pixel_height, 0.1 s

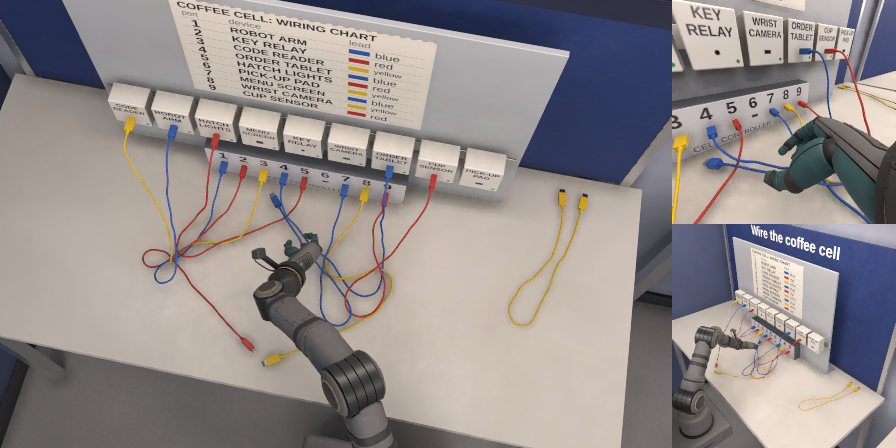R -81 1690 628, -28 71 65, 92 0 40, 16, tips 13 20 105, 13 59 105, 6 37 62. Base. Camera 1755, 0 93 37, 100 0 0

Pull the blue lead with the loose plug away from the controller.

R303244059500493500493t500506500i500496500m500500500
